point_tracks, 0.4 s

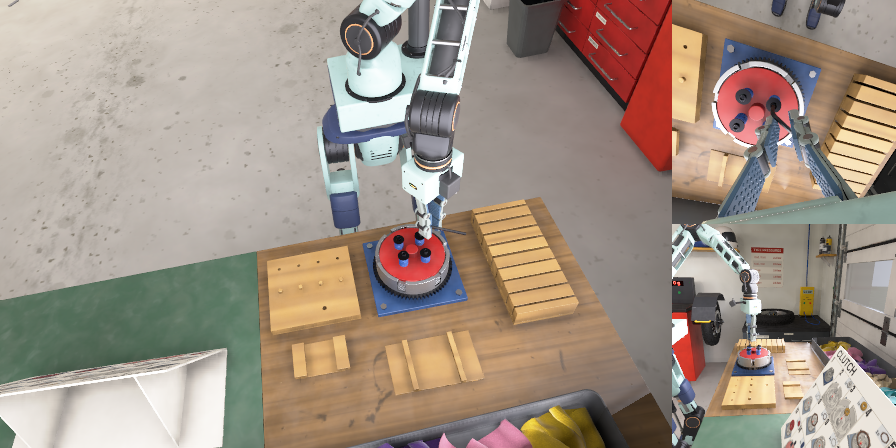R 190 2 951, 13 62 77, 76 -56 32, 17. Base. Camera 903, -13 -62 -77
0: (431.0, 183.0, 0.858)
1: (423.1, 229.1, 0.945)
2: (435.9, 218.8, 0.957)
base: (0.000, 0.000, 0.000)

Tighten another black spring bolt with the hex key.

0: (430.8, 184.1, 0.857)
1: (425.5, 227.3, 0.948)
2: (433.5, 222.6, 0.953)
